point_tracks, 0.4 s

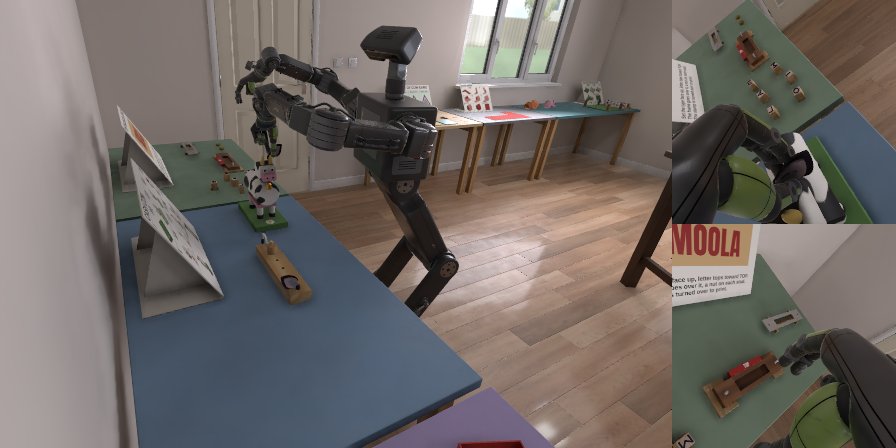R -374 -511 1642, -13 86 50, -83 -37 41, 76, tips 15 1 124, 24 92 125, 6 92 125, -10 41 66, -22 39 60. L -214 -240 1306, 7 89 46, 40 39 -83, 3, tips 15 -37 124, 24 -55 125, 7 -54 125, -10 -43 56, -22 -42 51. Base. Camera 650, 6 -89 -46
0: (246.9, 72.1, 1.582)
1: (254.9, 104.7, 1.622)
2: (238.0, 99.3, 1.661)
3: (0.015, 0.001, 0.124)
4: (0.024, 0.092, 0.125)
5: (0.006, 0.092, 0.125)
6: (-0.010, 0.041, 0.066)
7: (-0.022, 0.039, 0.060)
10: (266.0, 115.1, 1.251)
11: (272.3, 152.2, 1.297)
12: (270.5, 150.6, 1.316)
13: (0.015, -0.037, 0.124)
14: (0.024, -0.055, 0.125)
15: (0.007, -0.054, 0.125)
16: (-0.010, -0.043, 0.056)
17: (-0.022, -0.042, 0.051)
base: (0.000, 0.000, 0.000)

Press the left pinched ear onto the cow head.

6: (-0.010, 0.041, 0.065)
7: (-0.021, 0.039, 0.060)
10: (264.4, 117.5, 1.257)
11: (271.7, 154.2, 1.302)
12: (270.1, 152.8, 1.319)
13: (0.016, -0.050, 0.120)
14: (0.022, -0.048, 0.123)
15: (0.006, -0.047, 0.122)
